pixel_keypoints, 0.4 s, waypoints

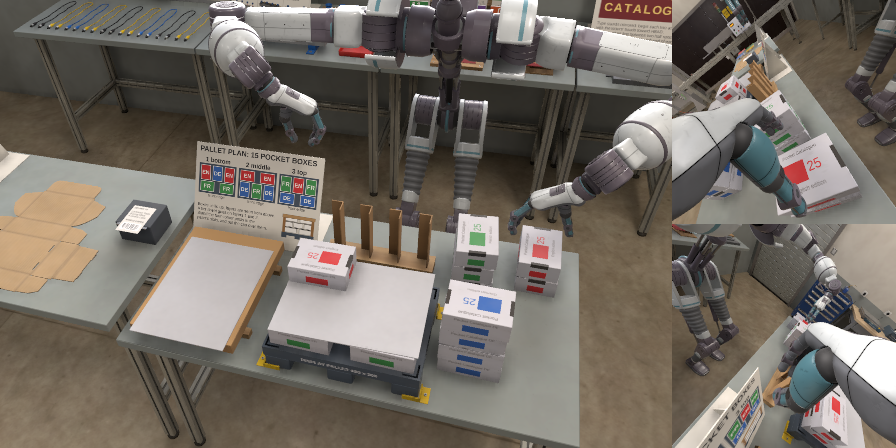R -93 -246 1687, 5 74 67, 99 6 -14, 31, tips 21 32 153, 30 83 155, 6 84 154. L 558 13 1628, 4 75 66, 98 11 -19, 119, tips 21 14 152, 30 -130 153, 6 -130 154. Base. Camera 2035, -5 -74 -67

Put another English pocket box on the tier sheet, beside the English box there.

R463313500459369500473369500t500500500i500501500m500500500 L714470517733525515680514517t500500500i500501500m500500500 B500500500
